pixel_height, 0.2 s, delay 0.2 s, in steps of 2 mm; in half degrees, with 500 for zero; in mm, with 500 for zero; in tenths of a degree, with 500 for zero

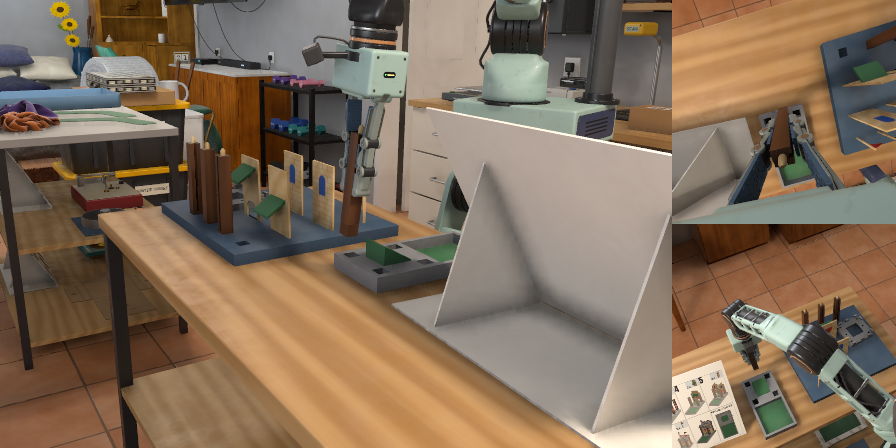R 31 208 919, -10 100 3, -51 -7 86, 19. Base. Camera 1183, 0 29 96, 100 -1 0

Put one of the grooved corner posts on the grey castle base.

R388199475500501503481 B500500500
